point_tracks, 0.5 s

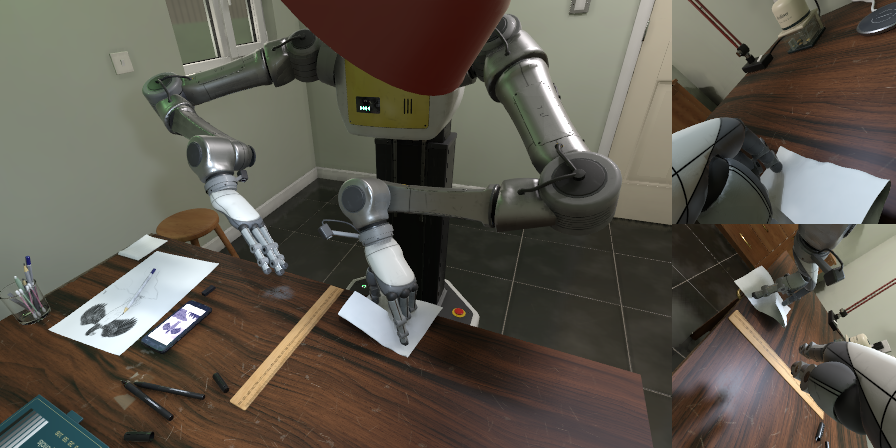R -192 78 764, -13 96 24, 80 24 -56, 38, tips 30 104 101, 28 152 108, 5 166 110, -19 157 105. L 98 179 691, 8 87 48, -42 -41 81, 69, tips 9 10 133, 16 -104 136, 7 -47 80, -11 -44 71. Camera 522, -9 -86 -50
0: (246.7, 204.2, 0.735)
1: (233.8, 256.3, 0.781)
2: (252.2, 264.7, 0.748)
3: (0.030, 0.104, 0.101)
4: (0.028, 0.152, 0.108)
5: (0.005, 0.166, 0.110)
6: (-0.019, 0.157, 0.105)
10: (386.4, 265.8, 0.633)
11: (375.1, 304.1, 0.727)
12: (400.5, 333.4, 0.655)
13: (0.009, 0.010, 0.133)
14: (0.016, -0.104, 0.136)
15: (0.007, -0.047, 0.080)
16: (-0.011, -0.044, 0.071)

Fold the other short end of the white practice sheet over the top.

0: (246.3, 204.4, 0.736)
1: (233.4, 256.5, 0.781)
2: (251.9, 264.9, 0.748)
3: (0.030, 0.105, 0.101)
4: (0.029, 0.155, 0.105)
5: (0.005, 0.165, 0.110)
10: (388.0, 256.3, 0.629)
11: (375.0, 297.5, 0.720)
12: (406.4, 322.1, 0.655)
13: (0.009, 0.008, 0.134)
14: (0.016, -0.102, 0.136)
16: (-0.011, -0.043, 0.071)
